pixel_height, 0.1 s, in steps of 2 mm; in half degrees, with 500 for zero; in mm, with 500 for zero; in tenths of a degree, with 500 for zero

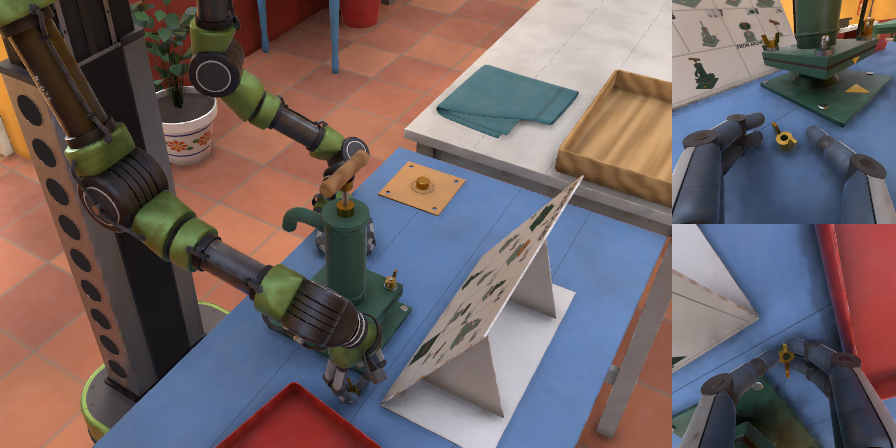R 18 959 716, 0 100 0, -85 0 -53, 8, tips 0 -13 144, 12 11 146, -12 12 146. L 19 958 1053, 32 27 -91, -94 21 -27, 45, tips 0 33 146, 12 -29 146, -12 -30 147. Base. Camera 1737, -1 64 76, 100 1 0

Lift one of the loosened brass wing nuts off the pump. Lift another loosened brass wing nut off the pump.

R354386389500500500492t500508497i500494497m500492497 L348239396500500500501t500499500i500499500m500500500 B500500500
